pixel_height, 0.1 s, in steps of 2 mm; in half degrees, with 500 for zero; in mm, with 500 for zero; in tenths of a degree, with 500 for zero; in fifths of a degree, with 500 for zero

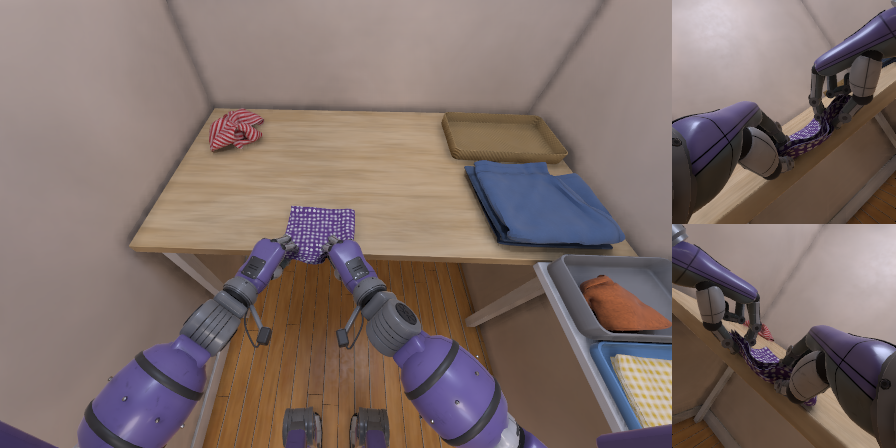R -13 502 269, -31 75 58, -32 -66 68, 0, tips 16 42 122, 24 57 125, 6 56 124, -10 43 56. L -107 502 273, 29 75 59, -29 66 -70, 1, tips 16 -40 123, 24 -56 125, 7 -55 125, -10 -43 56. Base. Head 0 54. Camera 1317, 0 81 58, 100 0 0

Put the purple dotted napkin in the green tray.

R330251410499501499500t501510496i499493497m500495498r500500500 L290250410499499500499t501486495i498508497m499508496r500501500
